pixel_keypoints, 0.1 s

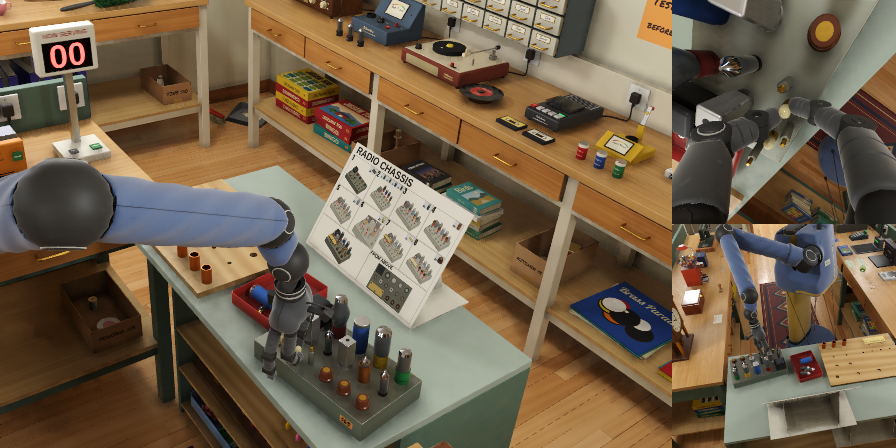R -85 252 1556, 1 70 71, -43 65 -63, 35, tips 0 -14 175, 15 14 176, -15 72 178. Base. Camera 1127, 6 -84 -53

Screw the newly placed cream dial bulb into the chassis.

R451623504466672496451689506t500511495i500492497m500500500 B500500500
